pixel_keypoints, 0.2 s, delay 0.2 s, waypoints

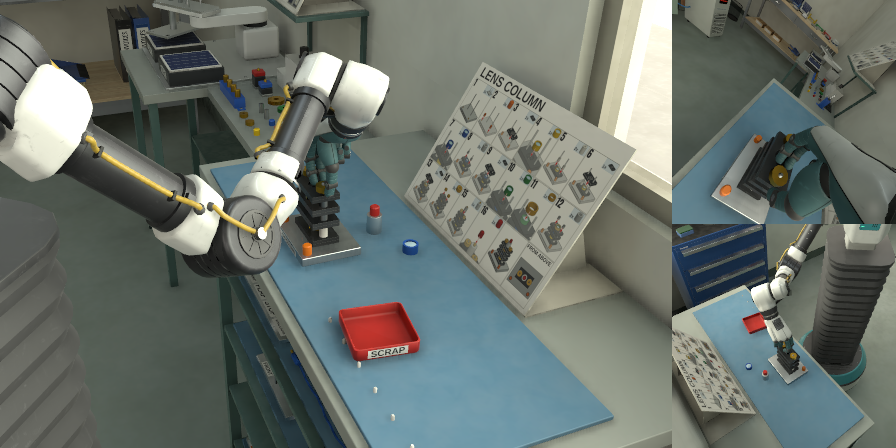R -20 -68 1267, -1 86 50, -39 -47 79, 33, tips 16 23 125, 24 70 125, 6 71 126, -9 40 61, -22 40 55. Base. Camera 1593, 1 -86 -51

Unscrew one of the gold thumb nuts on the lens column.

R487338499477448499495428501t500499500i500500500m500500500r500500503l500500502 B500500500
